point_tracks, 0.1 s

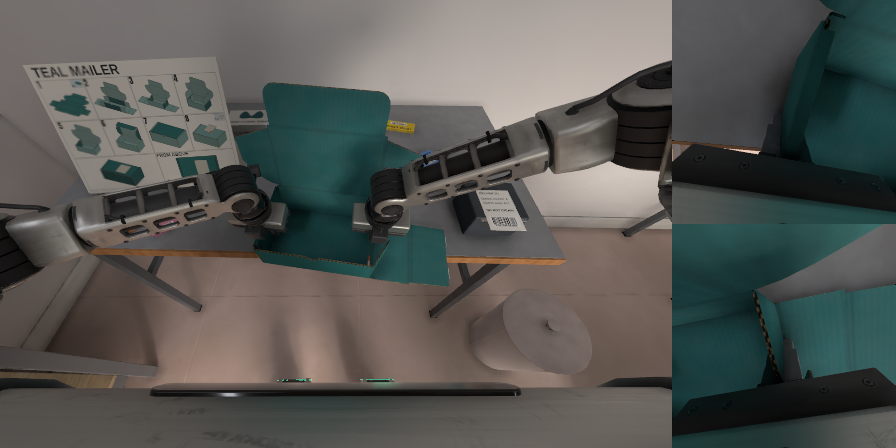R 91 28 587, 2 38 92, 99 10 -6, 2. L -153 17 590, 3 35 94, 99 10 -7, 10. Base. Head 0 56. Camera 520, 0 -56 -83
0: (380.6, 213.9, 0.476)
1: (368.4, 234.2, 0.588)
2: (377.7, 235.2, 0.587)
10: (254.8, 210.0, 0.478)
11: (277.5, 230.6, 0.589)
12: (265.5, 229.3, 0.591)
base: (0.000, 0.000, 0.000)
head: (-0.002, 0.978)

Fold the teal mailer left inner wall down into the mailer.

0: (379.9, 215.0, 0.479)
1: (368.9, 234.3, 0.591)
2: (377.3, 235.3, 0.590)
10: (255.6, 211.8, 0.483)
11: (280.9, 232.3, 0.593)
12: (263.4, 230.2, 0.597)
